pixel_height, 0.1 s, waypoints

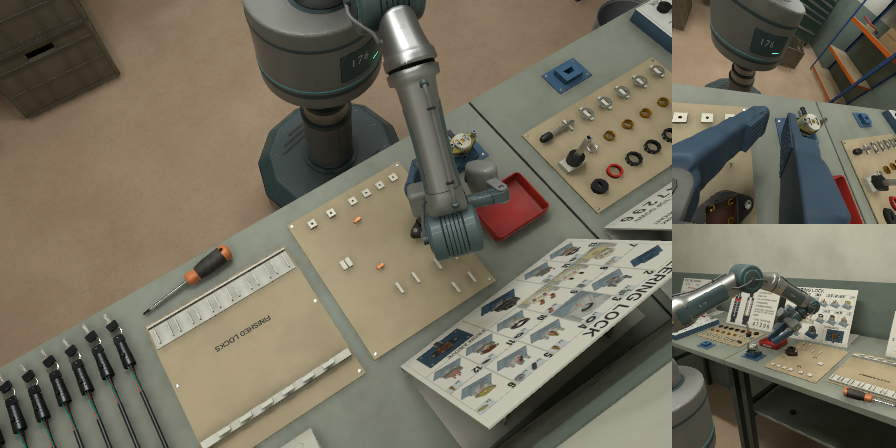R 145 864 540, 1 53 85, 96 -23 14, 20. Camera 964, -5 90 43, 100 5 0

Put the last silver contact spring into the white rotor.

R423180079510572498500
